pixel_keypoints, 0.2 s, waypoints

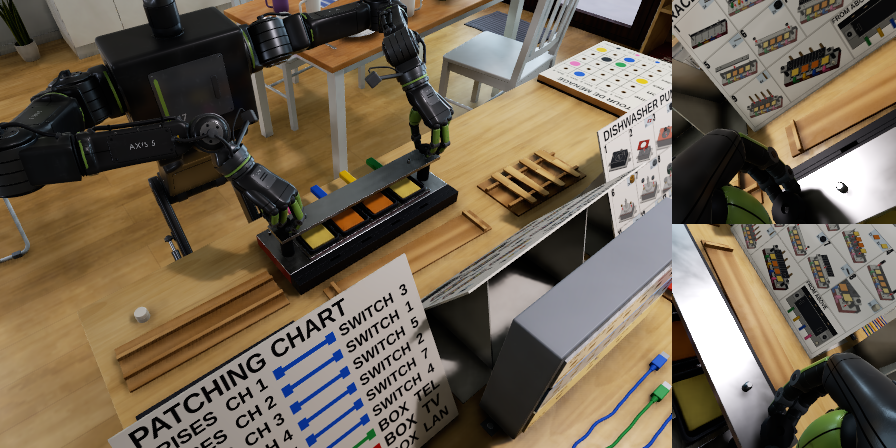R -105 -4 911, 5 70 71, 93 23 -29, 21, tips 14 29 124, 25 65 125, 6 64 125, -11 43 56, -22 41 51. L 202 -173 1058, 4 70 72, -66 -52 54, 20, tips 17 -29 124, 24 -63 125, 6 -65 125, -10 -43 56, -22 -42 51. Base. Camera 767, -5 -70 -71

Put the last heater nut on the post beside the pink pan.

R437425501442491502450500500t504518495i498488497m500493497r500500500l500500500 L593315503586380500590389505t497483494i498508498m500509497r500500500l500500500 B500500500
